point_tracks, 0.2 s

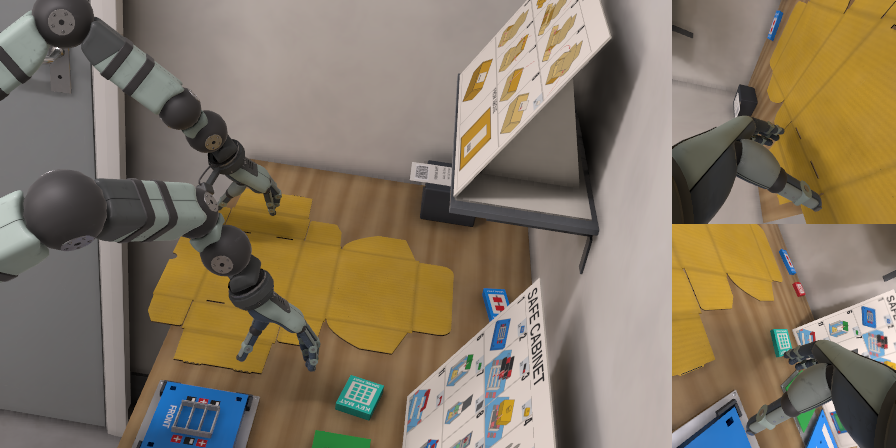R -89 195 1414, -17 90 41, 97 7 25, 81, tips 13 -10 103, 18 89 104, 3 90 105, -11 90 102. L -163 -30 1745, -24 62 75, -96 -6 -26, 81, tips 13 10 103, 18 -89 104, 3 -89 105, -11 -90 102. Base. Camera 1812, 10 -83 -54
0: (286.8, 284.5, 1.365)
1: (240.9, 354.2, 1.402)
2: (308.0, 356.6, 1.426)
3: (0.013, -0.010, 0.103)
4: (0.018, 0.089, 0.104)
5: (0.003, 0.090, 0.105)
6: (-0.011, 0.090, 0.102)
10: (257.1, 162.7, 1.655)
11: (217.7, 204.8, 1.732)
12: (272.3, 208.2, 1.758)
13: (0.013, 0.010, 0.103)
14: (0.018, -0.089, 0.104)
15: (0.003, -0.089, 0.105)
16: (-0.011, -0.090, 0.102)
base: (0.000, 0.000, 0.000)

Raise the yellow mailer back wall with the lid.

0: (286.2, 283.2, 1.366)
1: (240.4, 353.0, 1.402)
2: (307.4, 355.5, 1.427)
10: (256.6, 162.7, 1.656)
11: (217.2, 204.8, 1.732)
12: (271.8, 208.1, 1.759)
base: (-0.003, 0.030, -0.028)
